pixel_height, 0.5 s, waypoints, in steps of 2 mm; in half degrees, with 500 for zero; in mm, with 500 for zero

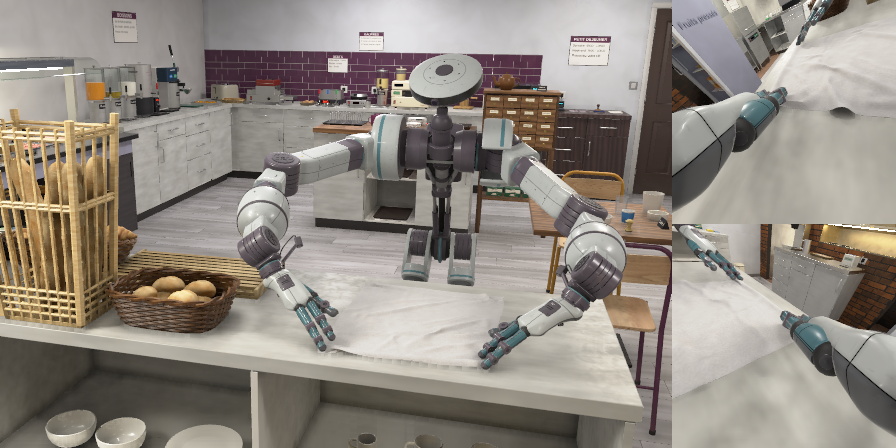R -49 692 1508, 36 93 11, 36 -3 -93, 36, tips 73 128 92, 38 177 119, 6 191 124. L 447 699 1368, -10 99 11, 91 5 41, 35, tips 72 -128 92, 37 -177 119, 6 -190 125. Camera 1599, 0 27 96, 100 -1 0

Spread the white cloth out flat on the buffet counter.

R309331451501500500499t500501500i499499500m500498503 L526362448502500497497t500500500i500500500m500507507
